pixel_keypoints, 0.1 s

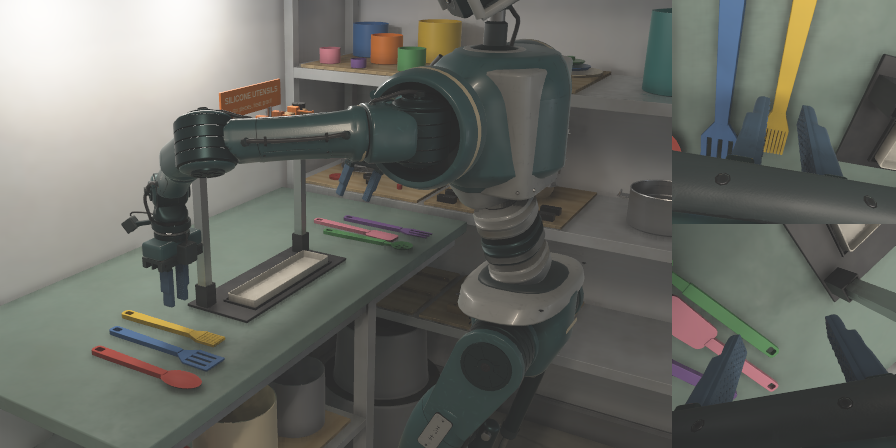R 43 -73 1877, -36 90 25, -78 -15 -60, 70. L -297 134 1473, -1 94 34, 52 -29 81, 26. Base. Camera 694, 0 -94 -33

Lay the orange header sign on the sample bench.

R532375471521451471491433473 L336511498348595498332608498 B500500500
